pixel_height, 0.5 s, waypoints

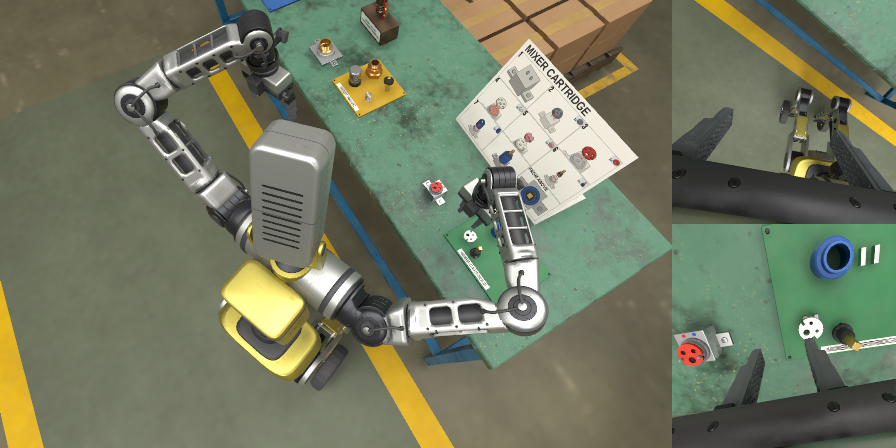R 359 970 404, 0 100 0, 55 0 -83, 46. L -156 760 615, 0 100 0, 78 0 -62, 110. Base. Camera 1048, 0 93 37, 100 1 0

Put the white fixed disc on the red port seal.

R473228059500459500500 B500500500
